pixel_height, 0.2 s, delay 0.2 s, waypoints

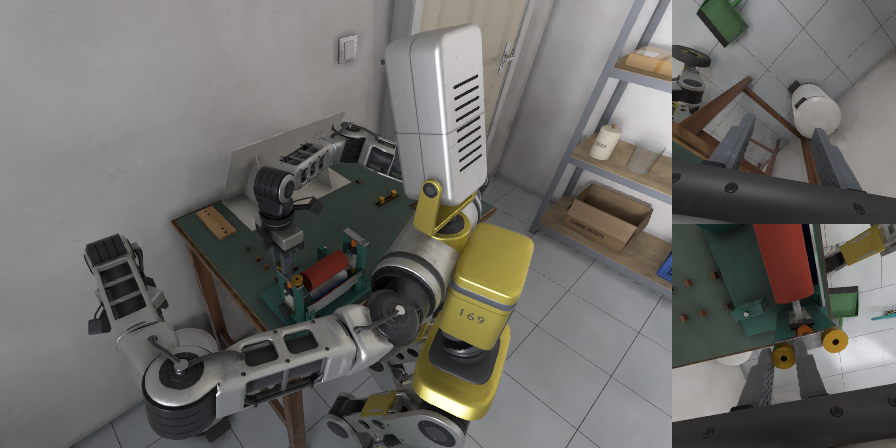R -106 616 586, 0 100 0, 64 0 -77, 23. L -362 665 446, -1 100 0, -95 -1 32, 60. Base. Camera 805, 1 65 76, 100 -2 0

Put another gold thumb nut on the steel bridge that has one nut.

R281264185500560500477 L147329141500502500500 B500500500
